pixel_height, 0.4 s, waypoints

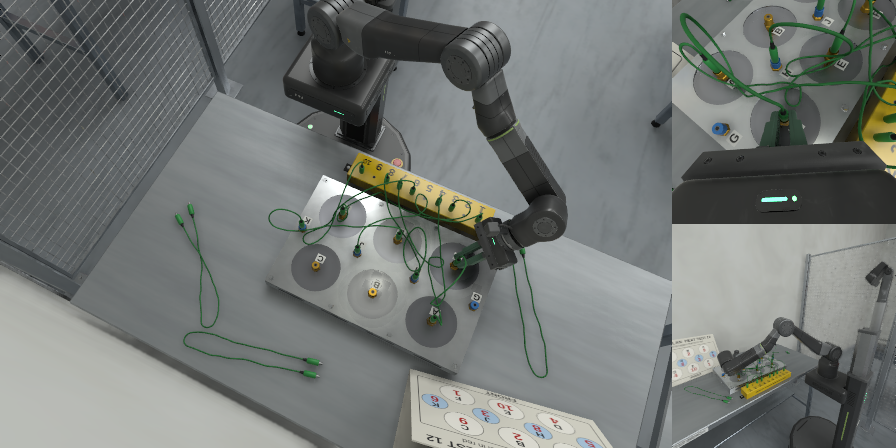R 296 1114 362, -63 76 -15, -24 0 97, 12. Base. Camera 1195, 0 93 38, 100 0 0

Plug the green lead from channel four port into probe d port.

R461259080500500500512 B500500500
